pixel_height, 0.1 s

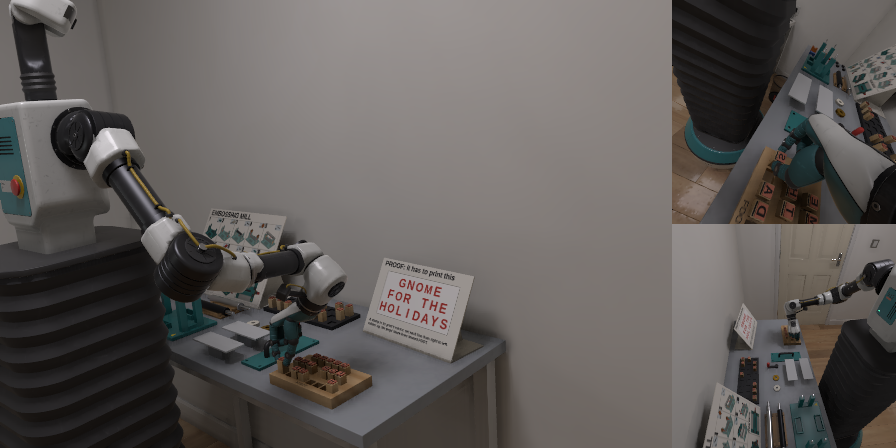R -164 541 1226, -15 98 -15, -71 0 70, 5, tips 17 33 124, 17 60 126, 7 45 63, -11 43 56, -22 42 51. Base. Camera 595, -2 20 98, 100 8 0

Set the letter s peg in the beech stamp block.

R282357054500500500495t501516495i502483494m500500500r500500500l500500500 B500500500
